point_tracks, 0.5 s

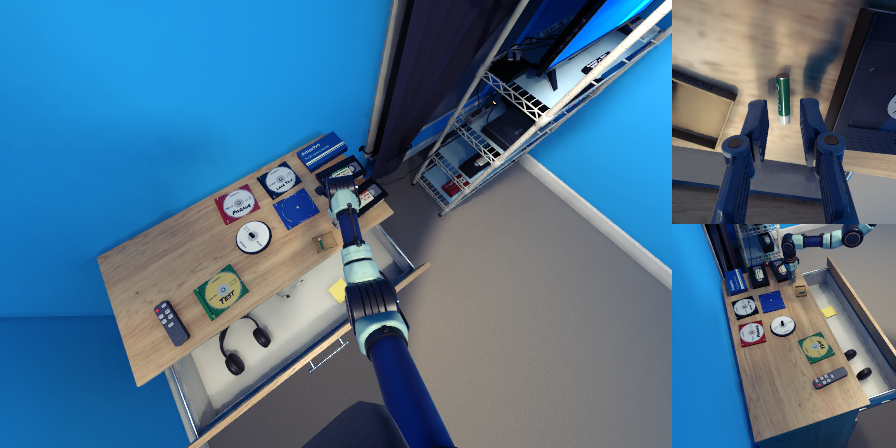R 14 -8 822, 0 37 93, 65 -71 28, 24. Base. Camera 1598, 0 -36 -93
0: (339.2, 206.6, 0.710)
1: (334.8, 225.1, 0.815)
2: (342.6, 216.7, 0.828)
base: (0.000, 0.000, 0.000)

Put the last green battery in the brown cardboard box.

0: (339.0, 209.4, 0.727)
1: (334.7, 226.9, 0.833)
2: (342.4, 218.7, 0.845)
